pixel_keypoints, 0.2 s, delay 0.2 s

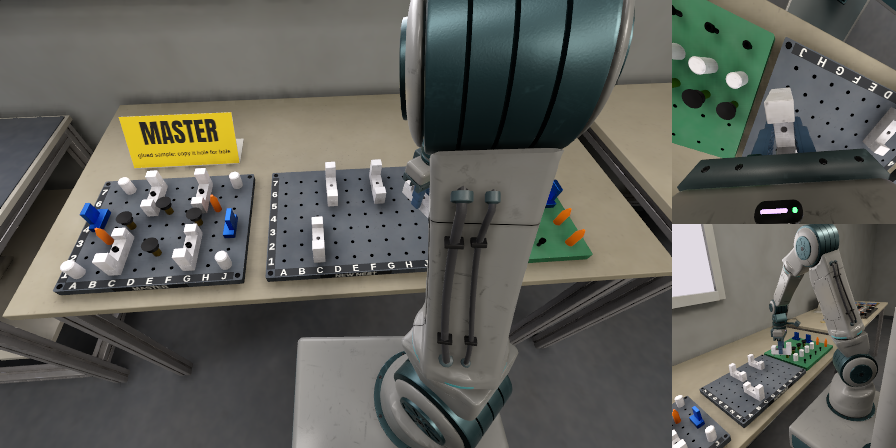R 190 -55 683, 0 58 82, -85 44 -31, 26. Base. Head -1 54. Camera 644, 0 -58 -81

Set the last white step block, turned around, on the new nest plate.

R565441508560496497551496517 B500500500 E499500
